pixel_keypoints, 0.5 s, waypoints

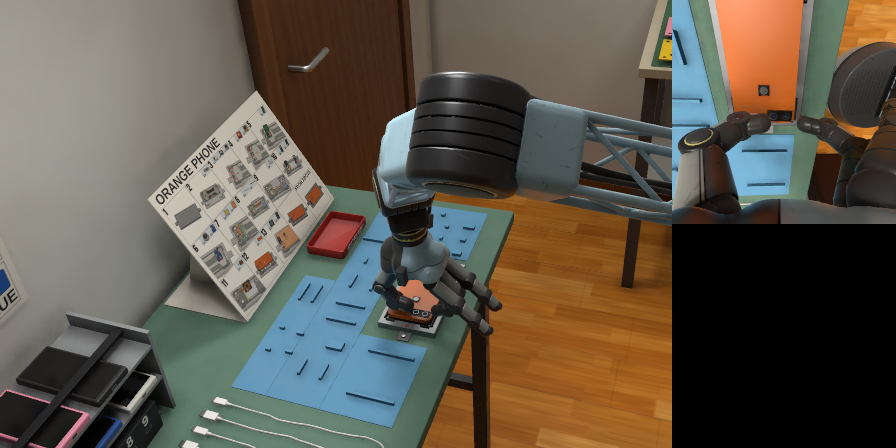R 156 156 1453, 19 77 61, 90 11 -42, 32, tips 0 -29 158, 30 124 157, 0 26 160, -30 125 157. Camera 1034, -12 -80 -59

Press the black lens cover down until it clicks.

R590562496583632497613639496t500500500i500500500m500500500r500500500
